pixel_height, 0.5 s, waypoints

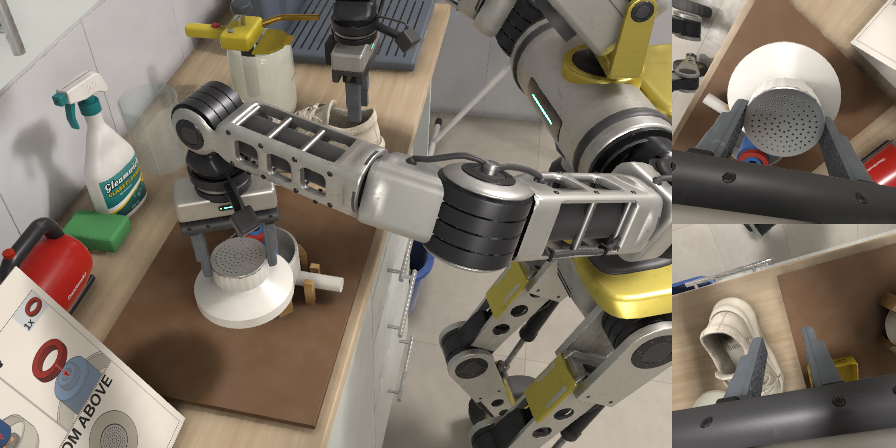R 4 609 939, 0 100 0, -27 0 -96, 36. L -151 606 604, 0 100 1, -98 0 -18, 69. Base. Camera 808, -3 68 74, 100 5 0

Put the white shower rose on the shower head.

R357105199500501500500 L246196208500463499487 B500500500
